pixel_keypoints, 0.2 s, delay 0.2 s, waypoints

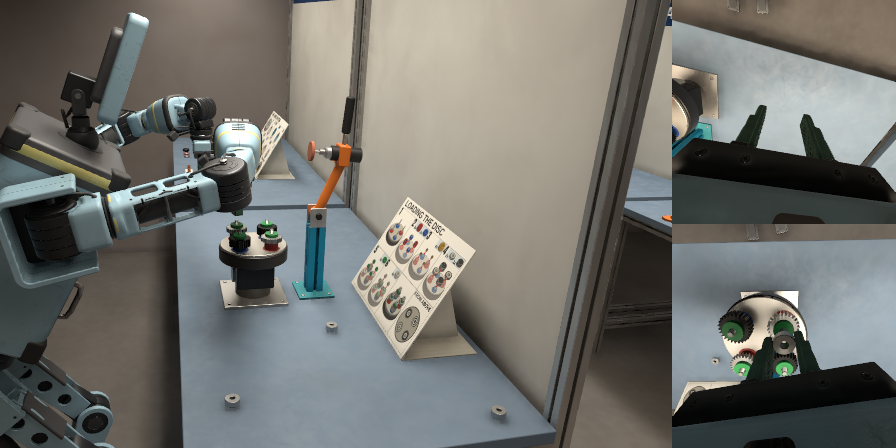R -267 -40 1573, -6 94 32, -46 -31 83, 29. L -406 -138 1779, -5 95 32, -27 -32 91, 48. Base. Camera 719, 6 -95 -32

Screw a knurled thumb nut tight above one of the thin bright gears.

R400413501402480510398477492 L365372500
